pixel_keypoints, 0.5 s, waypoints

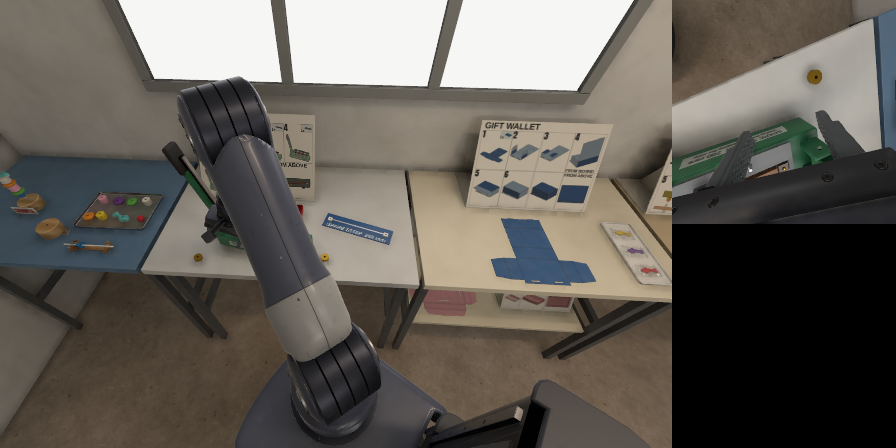R -323 44 868, -39 50 77, -91 -34 -24, 72. Base. Camera 1551, 0 -64 -77

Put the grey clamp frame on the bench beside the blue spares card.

R436485524419530485414485538 B500500500
